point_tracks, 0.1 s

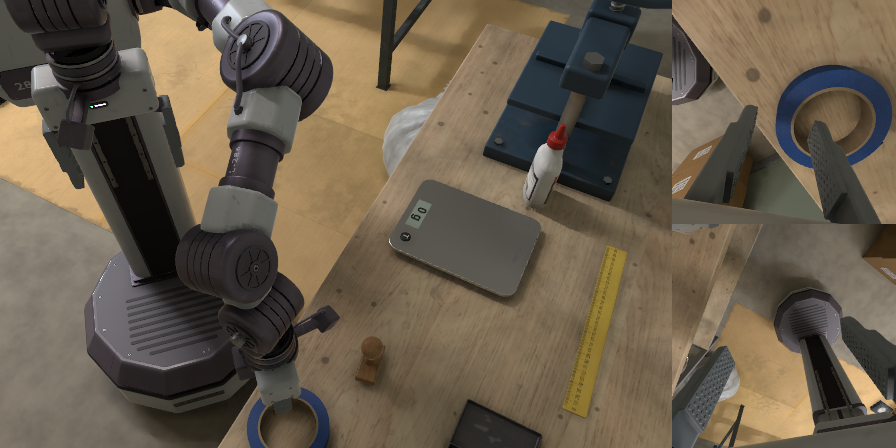R -242 -69 711, 0 59 80, -96 23 -17, 104. L -80 226 845, 0 59 81, 29 77 -57, 48. Camera 854, 0 -59 -80
0: (93.6, 82.9, 0.615)
1: (179.9, 151.8, 0.722)
2: (71.5, 175.1, 0.701)
10: (269.5, 350.3, 0.748)
11: (283.2, 410.3, 0.826)
12: (271.6, 364.8, 0.864)

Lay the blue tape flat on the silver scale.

0: (93.8, 82.9, 0.615)
1: (180.0, 151.8, 0.722)
2: (71.5, 175.1, 0.701)
10: (270.5, 355.8, 0.763)
11: (283.8, 414.4, 0.840)
12: (272.4, 369.5, 0.879)
